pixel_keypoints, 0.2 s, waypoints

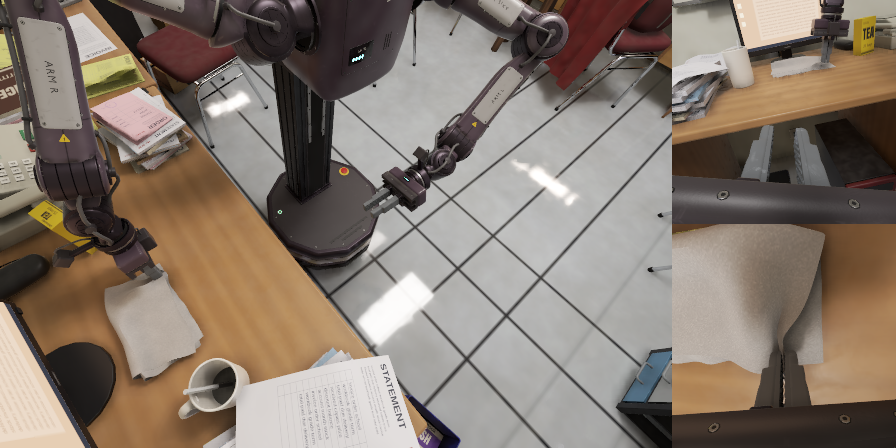R -401 107 689, 7 61 79, -64 -58 51, 2. L 86 -36 745, -82 54 -19, -53 -61 59, 19. Camera 712, 6 -48 -88

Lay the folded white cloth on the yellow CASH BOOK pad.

R287527503325586489315559517 L573438500530469500540484500
